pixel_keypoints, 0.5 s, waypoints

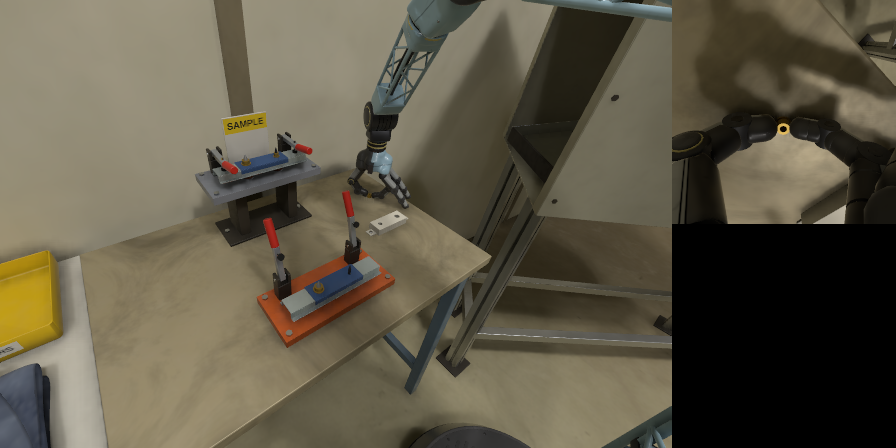R 116 -97 1075, -5 78 62, 95 22 -20, 11, tips 0 -19 157, 30 124 157, 0 16 160, -30 124 157. Base. Camera 583, 5 -79 -62

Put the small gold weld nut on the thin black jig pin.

R537411502530457500535459502t500501499i500492507m500495498r500492507 B500500500
